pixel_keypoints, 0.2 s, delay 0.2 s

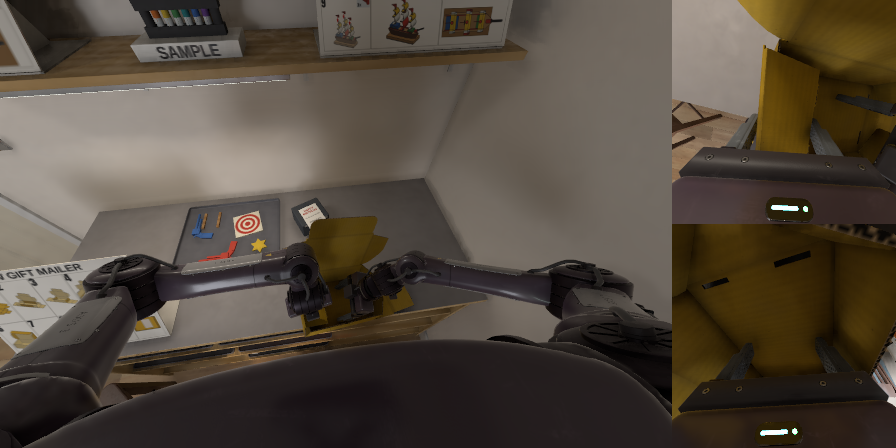R 14 249 710, -58 51 64, 8 81 -57, 89. L -74 240 661, -6 42 90, 95 -25 18, 70. Base. Head -9 54. Camera 1586, 0 -58 -82

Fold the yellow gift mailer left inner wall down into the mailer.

R529599501503591505506647497 L470604492484603497459628482 B500500500
